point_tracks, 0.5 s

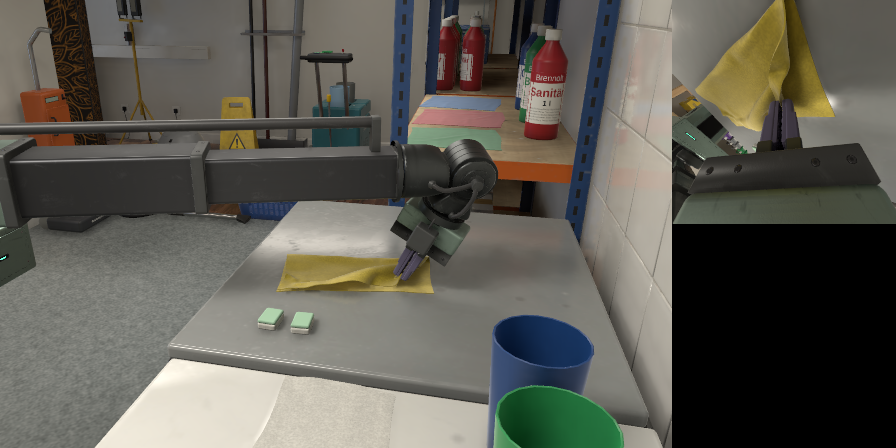R 108 66 863, -40 77 50, 81 55 -20, 2. Camera 1259, 0 -93 -37
0: (444.3, 204.6, 0.803)
1: (399.5, 261.8, 0.865)
2: (411.5, 270.0, 0.861)

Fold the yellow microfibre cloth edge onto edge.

0: (450.8, 205.8, 0.806)
1: (409.8, 268.9, 0.860)
2: (421.7, 274.7, 0.858)
